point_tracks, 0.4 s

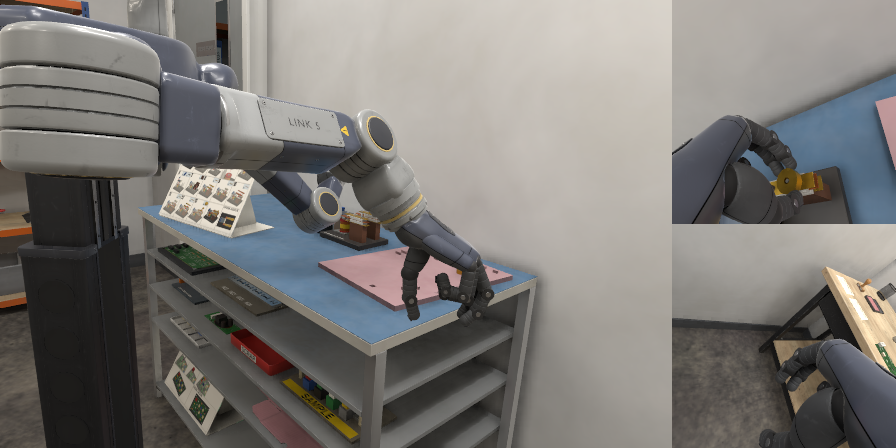R 134 112 600, -3 97 25, 100 4 -2, 49, tips 15 14 125, 24 79 126, 6 78 125, -10 40 66, -21 40 60. L 126 -44 1453, -4 96 26, -53 20 -82, 21, tips 15 -29 124, 24 -64 125, 6 -65 125, -10 -40 66, -21 -39 60. Base. Camera 428, 4 -97 -25
0: (447.3, 219.8, 0.571)
1: (411.9, 309.0, 0.601)
2: (465.7, 311.3, 0.599)
3: (0.015, 0.014, 0.125)
4: (0.024, 0.079, 0.126)
5: (0.006, 0.078, 0.125)
6: (-0.010, 0.040, 0.066)
7: (-0.021, 0.040, 0.060)
10: (378.0, 170.7, 1.422)
11: (372.4, 210.1, 1.436)
12: (378.5, 207.8, 1.470)
13: (0.015, -0.029, 0.124)
14: (0.024, -0.064, 0.125)
15: (0.006, -0.065, 0.125)
16: (-0.010, -0.040, 0.066)
17: (-0.021, -0.039, 0.060)
base: (0.000, 0.000, 0.000)

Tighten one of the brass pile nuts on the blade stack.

0: (447.1, 219.7, 0.571)
1: (411.7, 308.9, 0.601)
2: (465.6, 311.2, 0.599)
3: (0.015, 0.014, 0.124)
7: (-0.022, 0.040, 0.059)
10: (377.1, 170.5, 1.424)
11: (371.8, 208.7, 1.453)
12: (378.5, 208.8, 1.456)
13: (0.018, -0.062, 0.110)
14: (0.021, -0.048, 0.119)
15: (0.005, -0.046, 0.117)
16: (-0.010, -0.040, 0.061)
17: (-0.020, -0.039, 0.056)
